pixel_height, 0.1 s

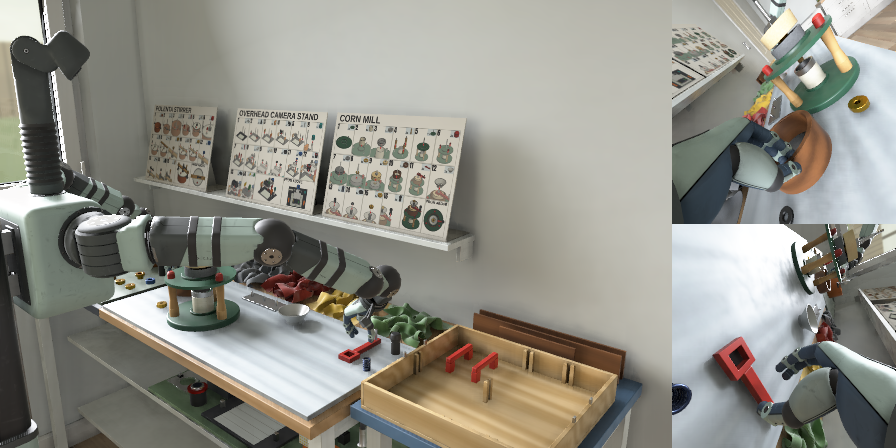R 55 602 1260, 19 96 21, -74 0 68, 40, tips 13 13 104, 20 66 105, 5 65 105, -8 34 56. L -516 580 1685, 14 97 -20, -91 21 35, 2, tips 13 -32 103, 18 -47 106, 4 -46 105, -8 -35 47. Base. Camera 657, 0 25 97, 100 1 0

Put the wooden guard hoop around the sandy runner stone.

R361334055500500500501t500500500i500500500m500500500r500500500 L171265092500500500498t504471483i498518491m500516491r500500500 B500500500
